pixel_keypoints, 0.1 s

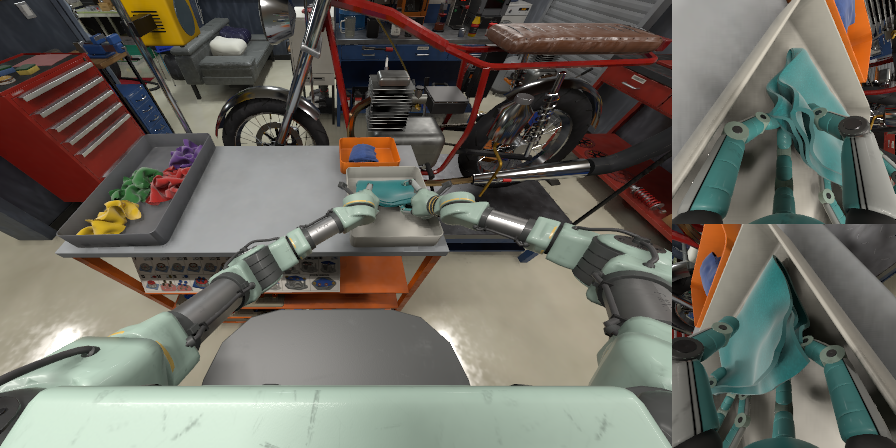R 251 -81 795, -25 -18 95, 21 95 23, 43, tips 0 -63 146, 11 6 147, -11 6 147. L 111 -79 794, 23 -19 96, 19 -95 -23, 23, tips 0 34 150, 10 -6 147, -11 -6 147. Base. Head 0 52. Camera 1488, 0 -61 -79

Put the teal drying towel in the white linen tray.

R591470500568454502570475498t500500501i500500500m500500500 L526471500531455498529476501t500514499i500501500m500501500 B500500500 E500500
